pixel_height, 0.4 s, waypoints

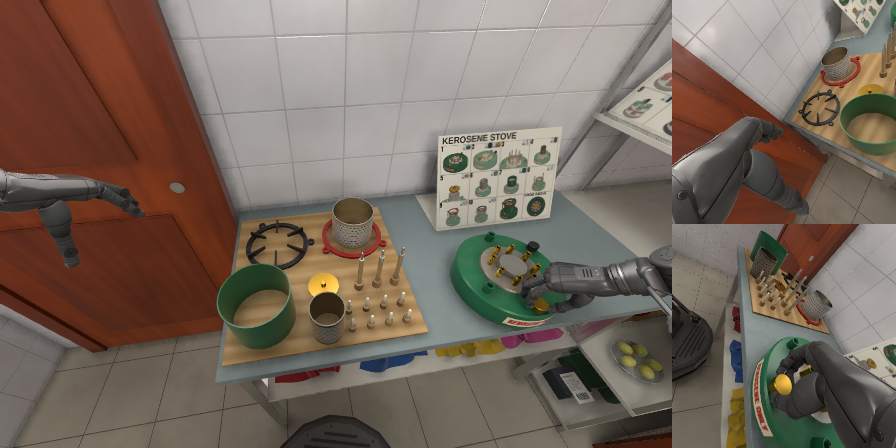R 463 541 283, -6 100 3, -90 -7 44, 26, tips 16 28 124, 24 68 125, 6 70 125, -10 43 56, -22 42 51. L -385 319 296, 0 100 1, -34 1 -94, 96, tips 15 12 123, 21 -106 124, 4 -106 125, -13 -107 122, -28 -104 102. Base. Head 5 45. Camera 633, 0 71 71, 100 0 0

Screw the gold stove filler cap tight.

R539303091501521501489t500498500i500501500m500501500r500500500l501500500 L105233314t500500500i500500500 B500500500
